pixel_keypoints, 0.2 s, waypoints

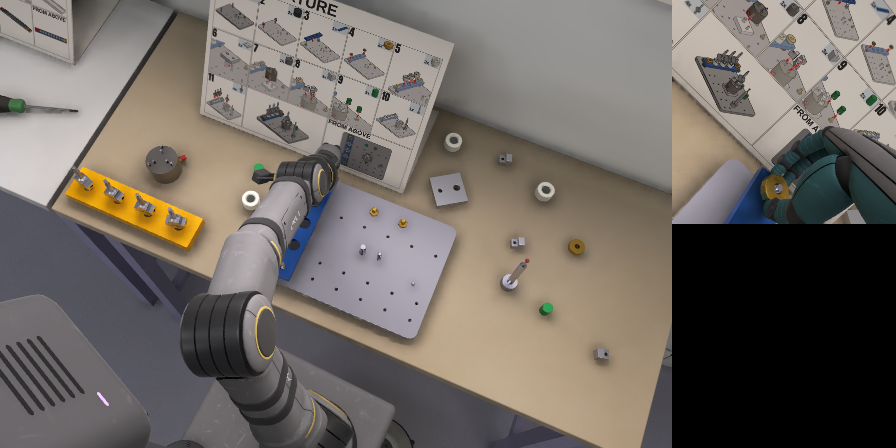R -19 -83 1182, -1 37 93, 43 -83 34, 19, tips 9 23 104, 19 54 105, 4 55 106. Base. Camera 1126, 1 -38 -93

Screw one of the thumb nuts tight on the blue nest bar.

R488380500485437502491421498t513536482i498477490m499485493 B500500500
